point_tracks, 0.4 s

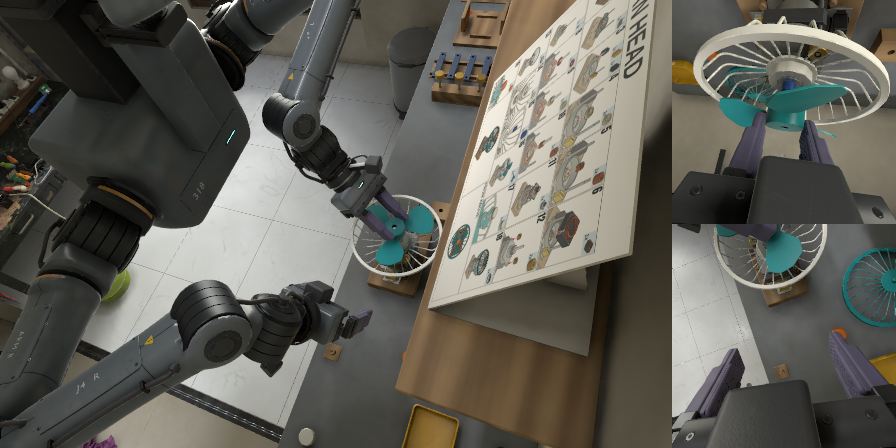R 4 135 734, 43 2 90, 84 36 -41, 94. L 109 1 832, 70 65 30, 58 -76 29, 39. Base. Camera 907, -20 -48 -85
0: (301.8, 315.1, 0.625)
1: (309.9, 288.7, 0.757)
2: (366.7, 318.4, 0.710)
10: (348.8, 180.9, 0.796)
11: (400.4, 211.8, 0.841)
12: (383.7, 235.2, 0.824)
base: (0.000, 0.000, 0.000)

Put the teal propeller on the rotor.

0: (301.8, 314.9, 0.626)
1: (309.9, 288.6, 0.757)
2: (366.7, 318.3, 0.710)
10: (350.7, 186.1, 0.810)
11: (396.2, 223.5, 0.849)
12: (390.3, 231.8, 0.843)
